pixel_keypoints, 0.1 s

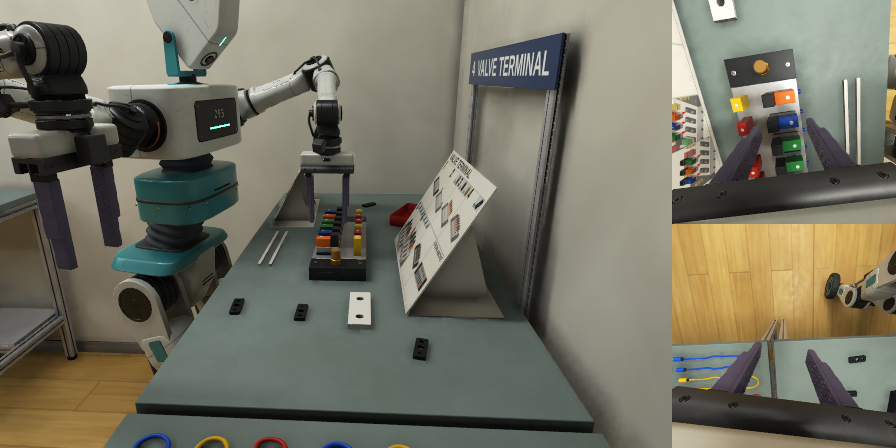R -344 34 613, 1 95 32, 26 -31 92, 72. L -20 -17 1115, 1 95 32, -100 -2 7, 72. Base. Camera 454, -1 -95 -32

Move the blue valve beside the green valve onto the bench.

R239408500 L492437508475503508509505508 B500500500
